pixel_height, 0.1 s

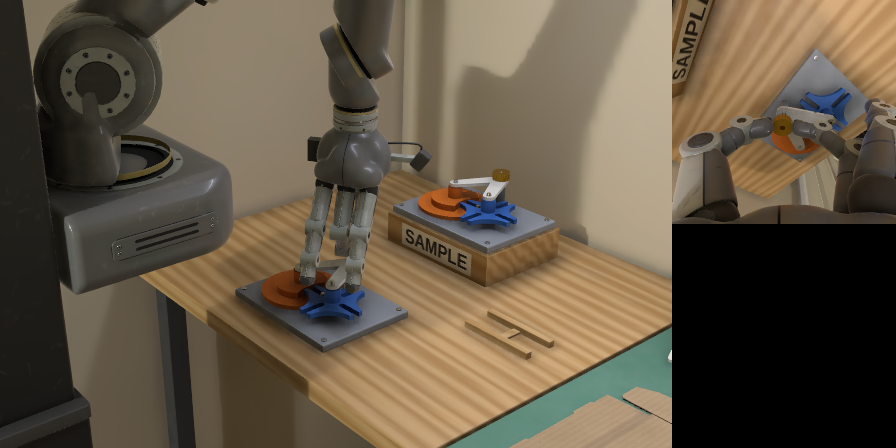R 20 593 1268, -2 100 3, -29 3 -96, 22, tips 0 -25 158, 30 110 168, 0 20 160, -30 112 167. Base. Camera 674, 0 41 91, 100 1 0

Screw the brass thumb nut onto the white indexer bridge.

R352247076500500500486t500503499i500500500m500495498r500500500 B500500500
